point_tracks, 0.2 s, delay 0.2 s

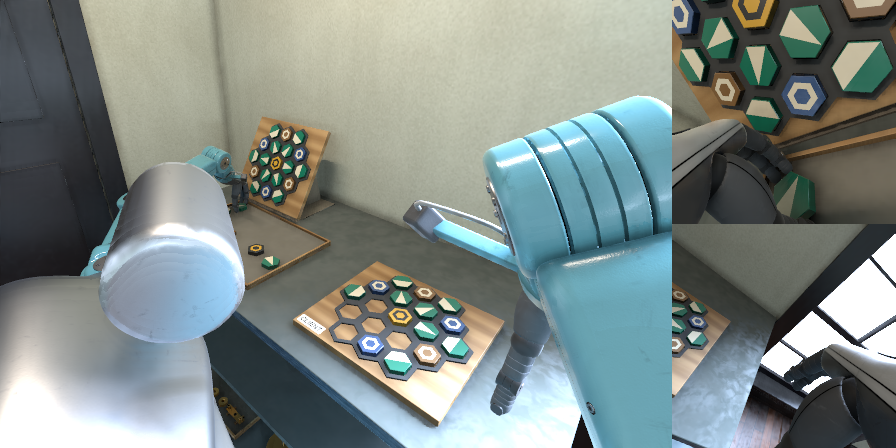R 183 128 317, -3 89 46, 83 -24 51, 96, tips 15 -12 123, 21 106 124, 4 106 125. L -336 -67 1250, -3 89 46, -16 45 -88, 51, tips 15 -14 125, 21 -79 125, 4 -80 125. Base. Camera 550, 3 -89 -46
0: (588.5, 251.7, 0.261)
1: (502.2, 398.0, 0.287)
2: (572.1, 339.7, 0.346)
3: (0.015, -0.012, 0.123)
4: (0.021, 0.106, 0.124)
5: (0.004, 0.106, 0.125)
10: (236.2, 171.3, 1.194)
11: (235.6, 208.0, 1.219)
12: (243.4, 199.9, 1.281)
13: (0.015, -0.014, 0.125)
14: (0.021, -0.079, 0.125)
15: (0.004, -0.080, 0.125)
base: (0.000, 0.000, 0.000)

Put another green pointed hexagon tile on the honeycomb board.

10: (236.2, 171.3, 1.194)
11: (236.3, 207.2, 1.224)
12: (242.8, 200.5, 1.275)
13: (0.015, -0.020, 0.125)
14: (0.021, -0.072, 0.125)
15: (0.004, -0.073, 0.125)
